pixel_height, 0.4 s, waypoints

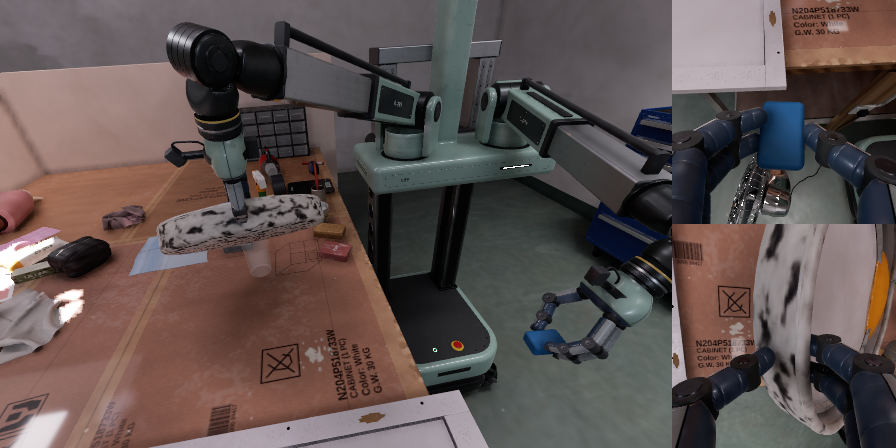R -179 239 468, -8 97 23, -30 -24 92, 12, tips 0 -15 144, 12 14 147, -12 13 147. L 337 439 341, -68 73 -3, -5 0 100, 28, tips 0 22 145, 12 -21 146, -12 -24 147. Camera 601, -3 51 86, 100 5 0

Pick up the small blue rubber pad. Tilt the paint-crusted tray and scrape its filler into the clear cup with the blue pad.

R240204367498500499488t500517494i500477487m500475485 L548335162500500500485t500481493i500512496m500519494
